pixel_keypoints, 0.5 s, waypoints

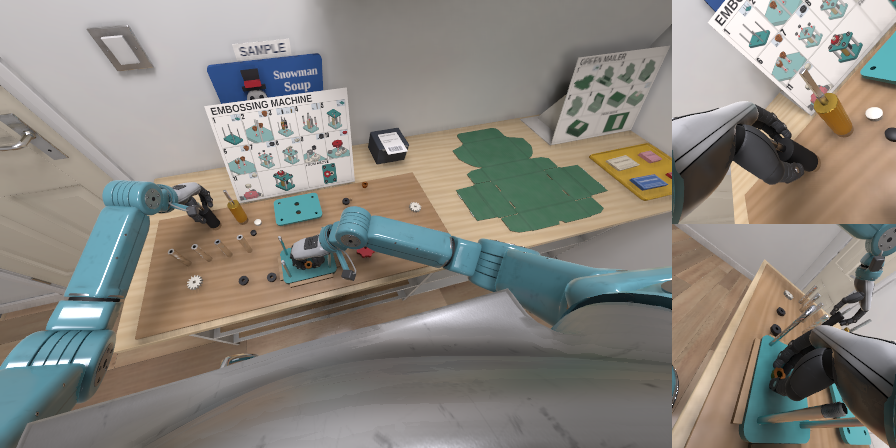R -75 112 622, -3 53 85, -99 -12 3, 13, tips 15 33 124, 24 61 125, 7 61 125. L -387 -36 659, 0 53 85, 9 84 -53, 42, tips 15 -18 124, 24 -75 125, 6 -75 125. Base. Camera 624, 0 -53 -85

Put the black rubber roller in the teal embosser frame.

R469529500479560500465557500t500498500i500504500m500502500 L345439499367487510370473488t500492500i500509500m500510500 B500500500
